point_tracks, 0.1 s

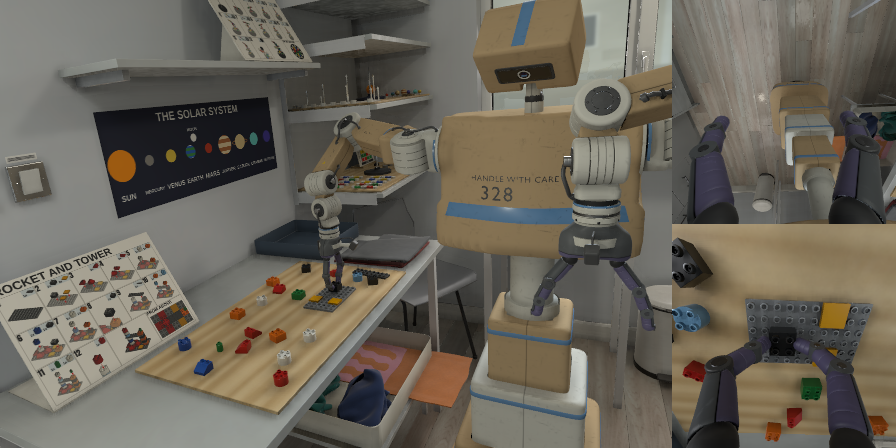R -4 178 1377, 10 96 27, -45 28 -85, 25, tips 0 -23 147, 0 19 147. L 387 137 694, 10 96 27, -87 -5 48, 126, tips 0 75 146, 0 -74 147. Base. Camera 591, -10 -96 -27
0: (329.5, 244.2, 1.345)
1: (336.9, 278.9, 1.396)
2: (330.1, 284.8, 1.358)
3: (0.000, -0.023, 0.147)
4: (0.000, 0.019, 0.147)
10: (593.4, 238.5, 0.661)
11: (536.9, 306.7, 0.729)
12: (646.9, 320.3, 0.659)
13: (0.000, 0.075, 0.146)
14: (0.000, -0.074, 0.147)
base: (0.000, 0.000, 0.000)

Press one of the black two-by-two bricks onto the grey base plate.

0: (329.5, 244.3, 1.345)
1: (335.8, 279.9, 1.390)
2: (331.1, 283.8, 1.364)
3: (0.000, -0.001, 0.139)
4: (0.000, -0.013, 0.132)
10: (593.5, 238.6, 0.661)
11: (536.9, 306.8, 0.729)
12: (647.0, 320.4, 0.658)
